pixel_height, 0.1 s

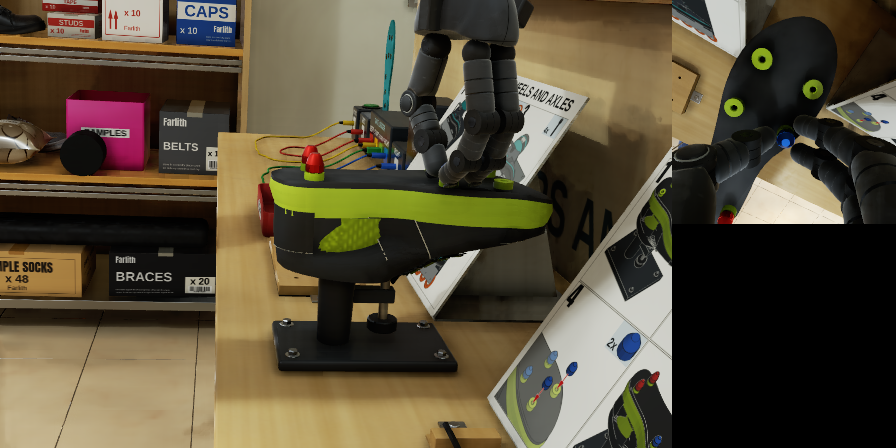R 120 150 821, 0 100 0, 56 0 -83, 15, tips 0 -20 176, 15 19 178, -15 18 178. Base. Camera 359, 2 26 97, 100 -7 0

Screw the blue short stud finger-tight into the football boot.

R449158211500500500494t500505500i500494499m500496500 B500500500
